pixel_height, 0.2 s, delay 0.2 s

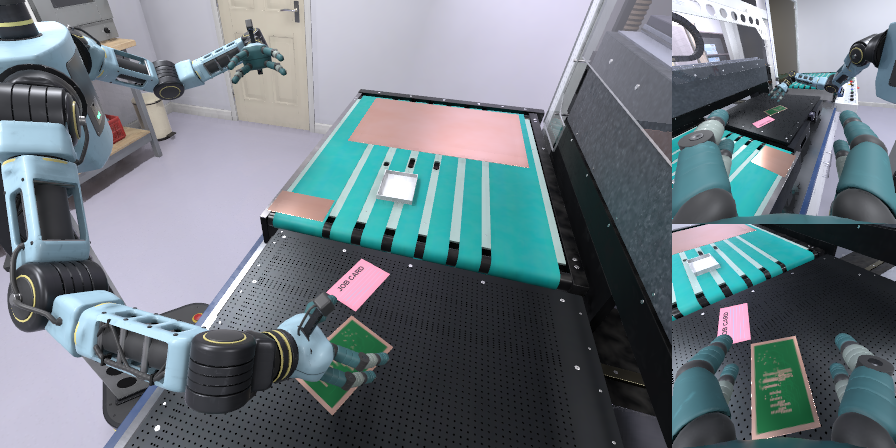R 21 477 305, 64 56 53, 61 6 -79, 107, tips 19 -61 131, 19 61 131, -19 61 131, -19 -61 131. L -209 276 986, 19 7 -98, -98 11 -18, 112, tips 19 66 131, 19 -66 131, -19 -66 131, -19 66 131. Camera 574, 0 64 77, 100 -1 0

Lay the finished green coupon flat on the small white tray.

R338353053475481518501t500500500i500500500m500500500r500500500 L257068298500500500500
